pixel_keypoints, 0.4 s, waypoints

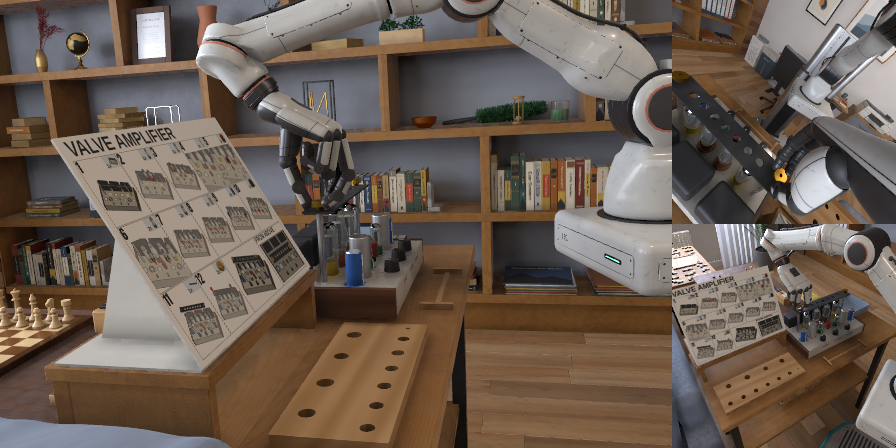R -32 -46 1176, 7 98 21, 100 -6 -5, 15, tips 21 47 176, 35 83 178, 8 83 177, -14 61 80, -31 60 72. Base. Camera 1178, -6 -98 -20

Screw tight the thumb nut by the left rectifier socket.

R477359501475461500488460501t507529490i495482493m500490496r500500500l501499500 B500500500
